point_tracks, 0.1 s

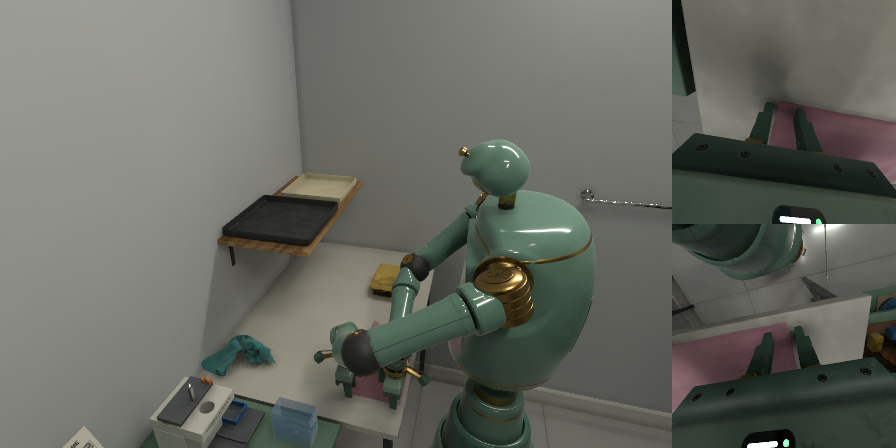R 171 513 1220, 5 87 50, -31 49 -82, 30. L 44 498 1262, 8 87 49, 30 -49 82, 30. Base. Camera 1010, -3 -90 -43
0: (394.4, 370.0, 1.160)
1: (395.1, 391.4, 1.240)
2: (391.9, 405.5, 1.199)
10: (346.8, 359.3, 1.203)
11: (351.6, 380.8, 1.283)
12: (347.2, 394.2, 1.242)
base: (0.000, 0.000, 0.000)

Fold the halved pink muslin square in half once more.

0: (394.5, 370.8, 1.161)
1: (395.2, 392.1, 1.241)
2: (392.0, 406.2, 1.201)
10: (346.7, 359.8, 1.204)
11: (351.5, 381.3, 1.283)
12: (347.1, 394.6, 1.243)
